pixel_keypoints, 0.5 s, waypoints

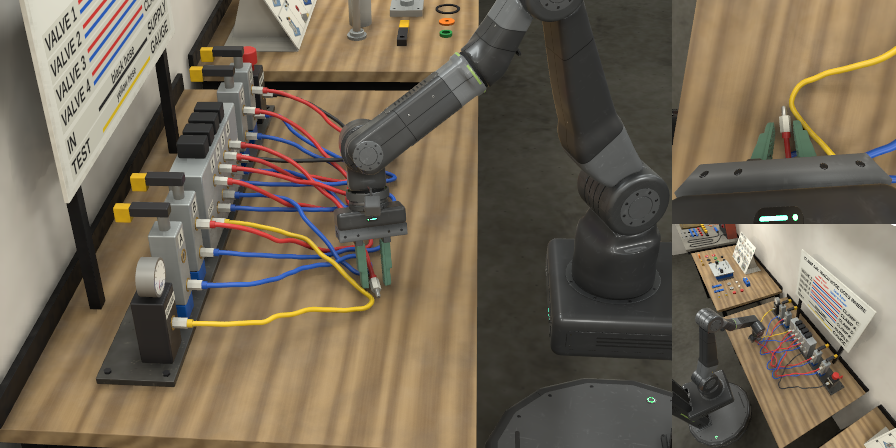R 65 89 1709, 10 96 25, -99 13 -11, 26. Base. Camera 1025, -5 -84 -54

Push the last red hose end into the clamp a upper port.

R532471498544576498533578500
